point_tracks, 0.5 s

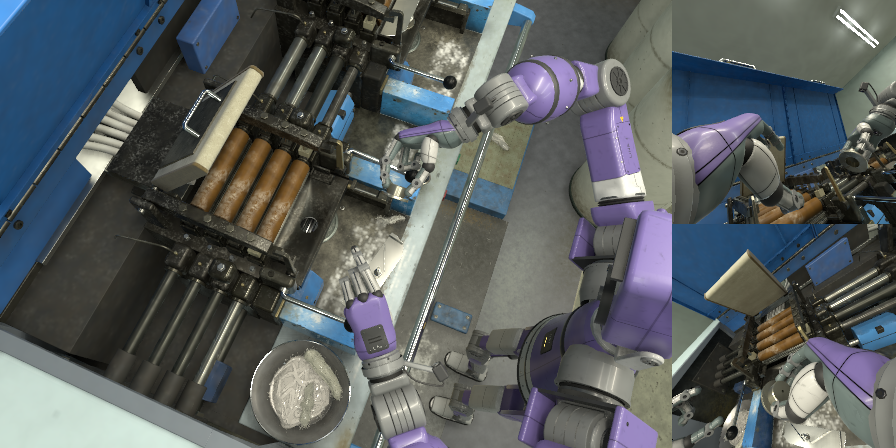R 110 -69 899, -38 92 7, -82 -38 42, 25, tips 15 25 124, 24 65 126, 6 65 125, -10 43 56. L 42 73 822, -21 -70 68, 24 64 73, 46, tips 15 -5 125, 15 -88 126, 6 -43 75, -10 -40 66. Base. Camera 1067, -1 -38 -93
0: (424.1, 120.8, 0.891)
1: (408.6, 188.6, 0.890)
2: (386.1, 179.7, 0.909)
3: (0.015, 0.025, 0.124)
4: (0.024, 0.065, 0.126)
5: (0.006, 0.065, 0.125)
6: (-0.010, 0.043, 0.056)
10: (380.7, 330.8, 0.740)
11: (364.7, 279.5, 0.846)
12: (356.4, 256.1, 0.798)
13: (0.015, -0.005, 0.125)
14: (0.015, -0.088, 0.126)
15: (0.006, -0.043, 0.075)
16: (-0.010, -0.040, 0.066)
base: (0.000, 0.000, 0.000)

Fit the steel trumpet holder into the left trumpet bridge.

0: (413.0, 145.2, 0.881)
1: (396.5, 209.0, 0.848)
2: (379.8, 204.0, 0.859)
3: (0.017, 0.042, 0.120)
4: (0.022, 0.053, 0.123)
5: (0.006, 0.059, 0.123)
10: (401.0, 322.8, 0.769)
11: (390.6, 257.7, 0.851)
12: (381.7, 243.7, 0.794)
13: (0.015, -0.005, 0.124)
14: (0.015, -0.089, 0.126)
15: (0.007, -0.043, 0.074)
